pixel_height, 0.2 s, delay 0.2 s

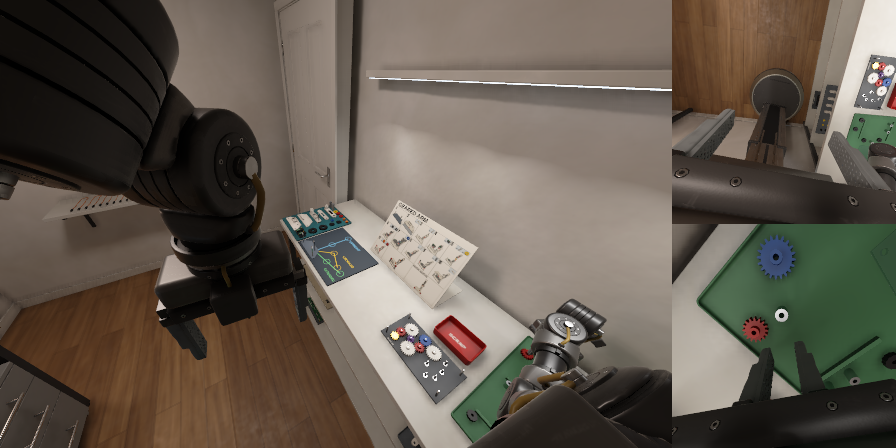R 624 735 339, -1 100 0, 2 0 -100, 26. L -102 263 157, 0 100 0, 92 0 39, 110. Base. Head -23 34. Camera 799, 0 57 82, 100 0 0

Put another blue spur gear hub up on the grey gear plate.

R565361058500491499500 L253326537 B500500500
